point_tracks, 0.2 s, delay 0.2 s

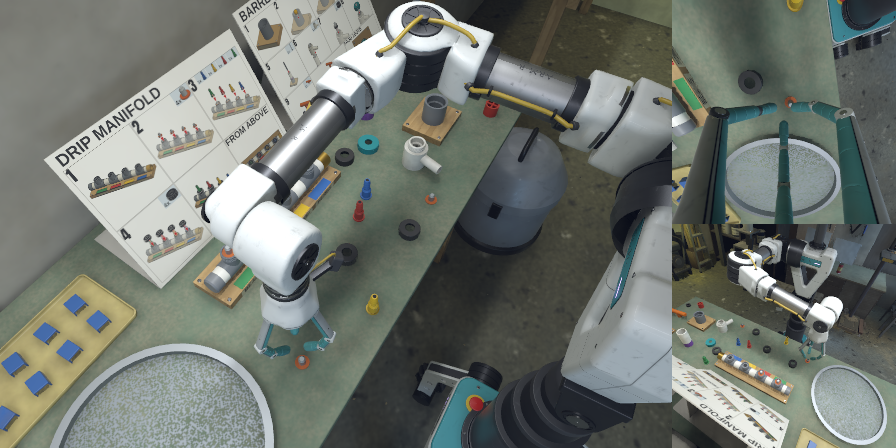R -65 190 791, -1 57 82, 17 81 -56, 25, tips 0 -19 199, 17 9 199, -17 9 199. Base. Camera 827, 1 -57 -82
0: (290.1, 308.9, 0.693)
1: (293.5, 327.3, 0.804)
2: (296.9, 353.6, 0.779)
3: (0.000, -0.019, 0.199)
4: (0.017, 0.009, 0.199)
5: (-0.017, 0.009, 0.199)
base: (0.000, 0.000, 0.000)

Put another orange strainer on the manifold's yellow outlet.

0: (297.3, 322.4, 0.703)
1: (299.6, 338.8, 0.815)
2: (303.4, 365.2, 0.789)
3: (0.000, -0.018, 0.199)
4: (0.016, 0.009, 0.199)
